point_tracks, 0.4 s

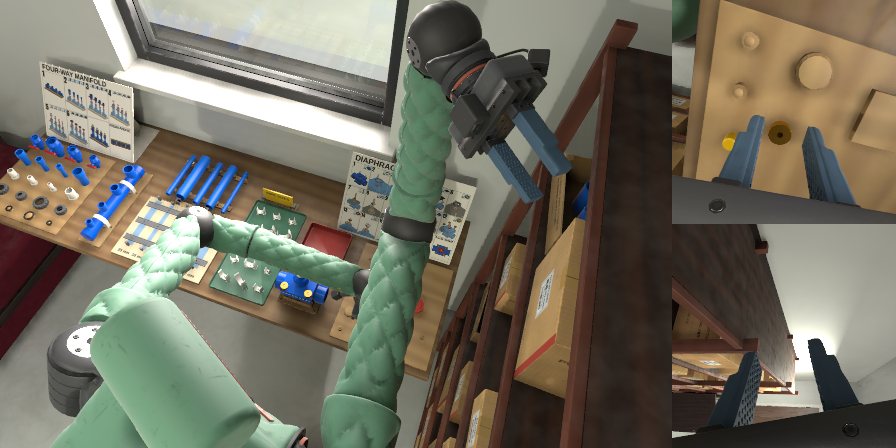R 214 -48 500, 41 83 -38, 20 -49 -85, 40. L 83 283 1512, -1 54 84, 30 -80 52, 34. Base. Camera 1482, 1 -55 -84
0: (480.7, 92.6, 0.546)
1: (525.4, 192.4, 0.526)
2: (558.3, 159.1, 0.475)
10: (363.7, 297.5, 1.411)
11: (363.8, 305.6, 1.526)
12: (359.1, 321.0, 1.498)
base: (0.000, 0.000, 0.000)

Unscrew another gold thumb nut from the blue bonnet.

0: (479.1, 91.9, 0.547)
1: (523.8, 191.7, 0.526)
2: (556.4, 158.2, 0.475)
10: (344.5, 286.8, 1.387)
11: (351.6, 300.7, 1.494)
12: (335.5, 306.6, 1.483)
